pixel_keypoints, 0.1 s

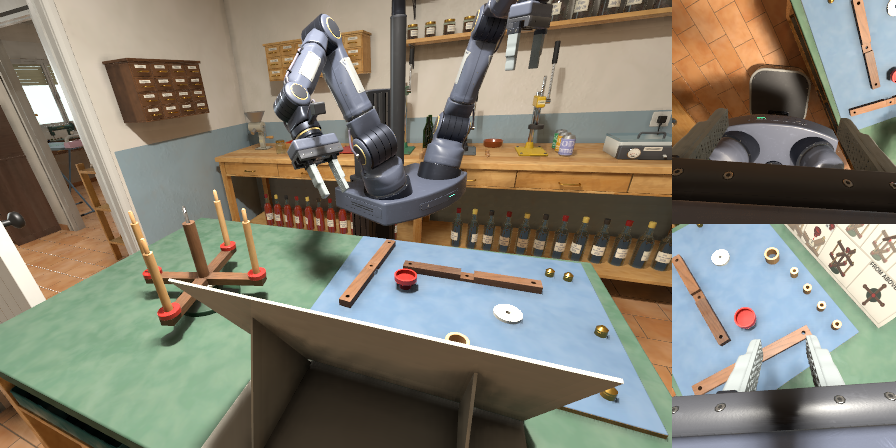R -4 -76 669, 43 89 -14, -80 30 -52, 43. L 453 -388 746, 7 91 42, -79 31 -53, 110. Base. Camera 459, -7 -91 -42

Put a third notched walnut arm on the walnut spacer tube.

R495390505530453517510466510 L694172500671262500696259500 B500500500
